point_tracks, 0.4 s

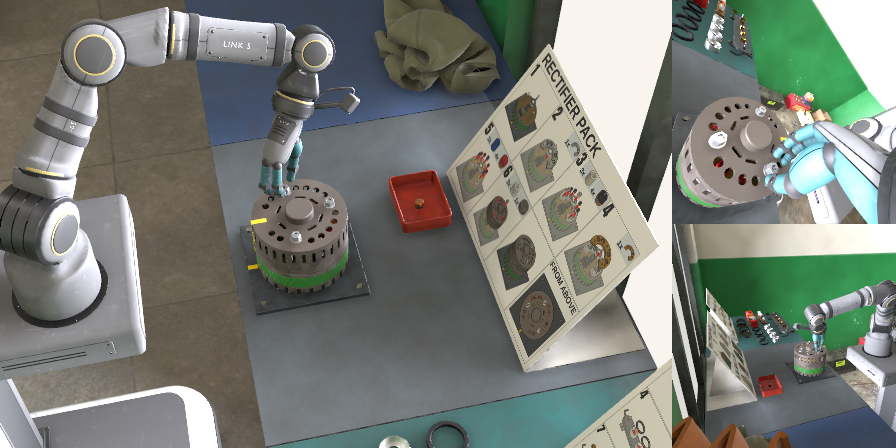R -81 -65 1547, 2 65 76, -54 65 -54, 21, tips 13 23 104, 20 56 105, 5 57 105. Base. Camera 1279, -2 -65 -76
0: (278.3, 126.4, 1.455)
1: (290.6, 173.6, 1.558)
2: (275.5, 190.0, 1.536)
3: (0.013, 0.023, 0.104)
4: (0.020, 0.056, 0.105)
5: (0.005, 0.057, 0.105)
base: (0.000, 0.000, 0.000)

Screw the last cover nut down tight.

0: (277.7, 125.3, 1.453)
1: (280.2, 171.2, 1.557)
2: (285.2, 190.2, 1.531)
3: (0.013, 0.022, 0.105)
